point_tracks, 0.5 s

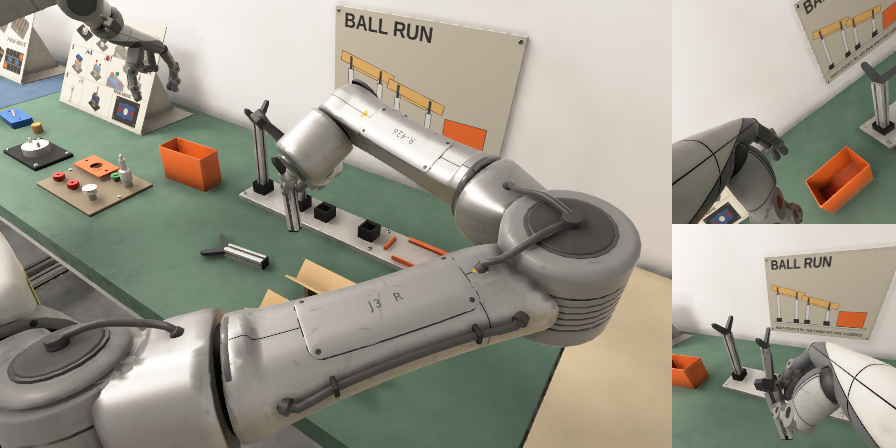R -76 -67 840, -48 45 75, 59 -47 66, 12, tips 16 37 133, 27 66 135, 7 65 135, -11 47 60. L -393 -292 1039, -2 81 58, -59 46 -66, 69, tips 12 -8 134, 25 -94 135, 7 -94 135, -11 -44 71. Base. Camera 1387, 1 -81 -58
0: (323.3, 145.7, 0.750)
1: (285.7, 188.7, 0.829)
2: (297.4, 181.1, 0.850)
3: (0.016, 0.037, 0.133)
4: (0.027, 0.066, 0.135)
5: (0.007, 0.065, 0.135)
6: (-0.011, 0.047, 0.060)
10: (142.7, 31.2, 0.969)
11: (136.8, 94.7, 1.009)
12: (171.3, 83.5, 1.068)
13: (0.012, -0.008, 0.134)
14: (0.025, -0.094, 0.135)
15: (0.007, -0.094, 0.135)
16: (-0.011, -0.044, 0.071)
base: (0.000, 0.000, 0.000)

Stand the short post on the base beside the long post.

0: (363.7, 153.4, 0.774)
1: (314.6, 177.4, 0.855)
2: (321.4, 173.0, 0.869)
3: (0.019, 0.070, 0.118)
4: (0.022, 0.046, 0.127)
5: (0.006, 0.048, 0.126)
10: (142.9, 31.3, 0.969)
11: (137.0, 94.7, 1.009)
12: (171.3, 83.5, 1.068)
